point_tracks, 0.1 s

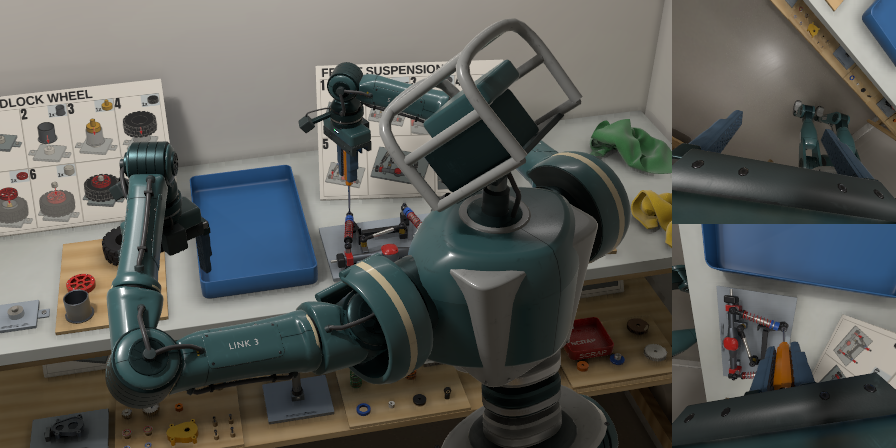R 25 -106 1970, 3 81 58, -52 -48 70, 20. L -252 85 1458, 4 81 58, 79 -38 49, 110. Base. Camera 1213, -3 -81 -58
0: (345.6, 120.7, 1.900)
1: (352.3, 175.9, 1.956)
2: (342.1, 167.4, 1.984)
10: (159.2, 214.3, 1.388)
11: (206.6, 261.5, 1.489)
12: (132.5, 296.3, 1.426)
base: (0.000, 0.000, 0.000)

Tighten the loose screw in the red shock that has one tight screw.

0: (345.5, 120.3, 1.899)
1: (347.9, 175.7, 1.955)
2: (346.3, 166.7, 1.983)
10: (159.3, 214.1, 1.388)
11: (206.7, 261.4, 1.489)
12: (132.6, 296.2, 1.426)
